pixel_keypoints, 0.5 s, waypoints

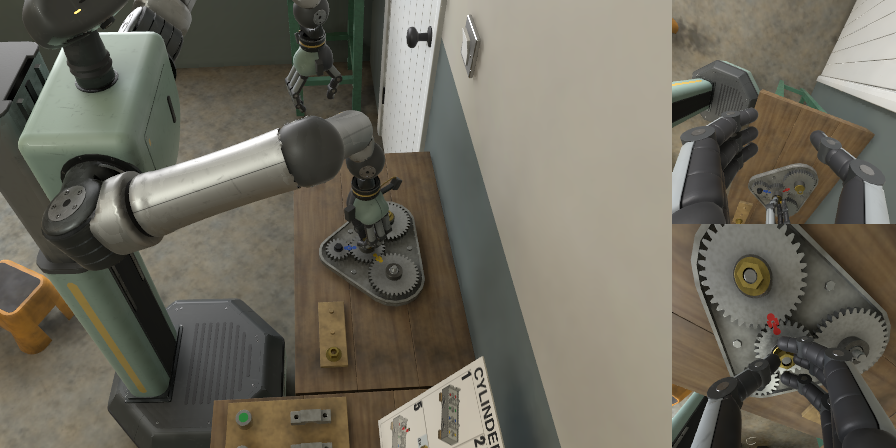R 70 29 1298, 5 67 74, 68 53 -52, 13, tips 0 -13 143, 23 3 141, 0 18 147, -23 2 141. L -51 -310 1401, 1 62 78, 94 -27 20, 60, tips 0 40 145, 23 -38 147, 0 -38 147, -23 -38 147. Base. Camera 1093, -1 -62 -78

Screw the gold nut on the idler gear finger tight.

R533463501531514499531524501t500520490i500500500m500481493r500500500 L476247500492305499464315501t500500500i500500500m500500500r500500500 B500500500
